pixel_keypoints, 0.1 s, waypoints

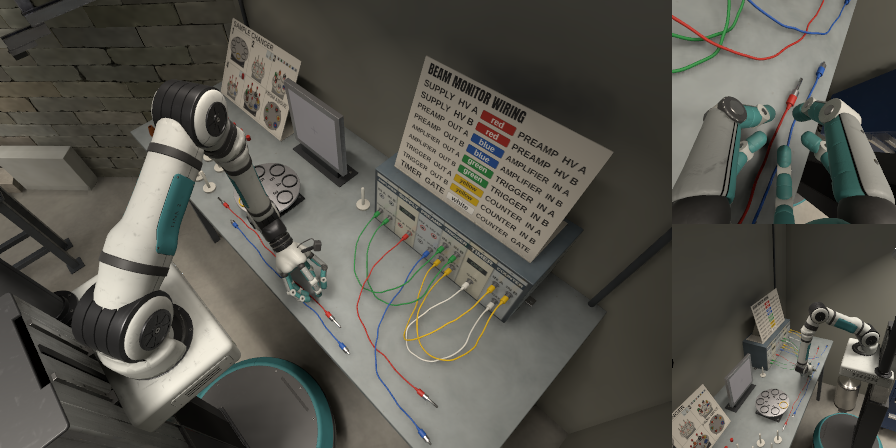R -62 184 1109, 51 83 23, -85 53 -2, 43, tips 0 -29 146, 28 -9 147, 17 24 146, -17 24 146, -28 -9 146. Base. Camera 1064, -7 -56 -82

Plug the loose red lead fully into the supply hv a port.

R461561485495604486474625485t500500500i501500500m500500500r500500500l499500500
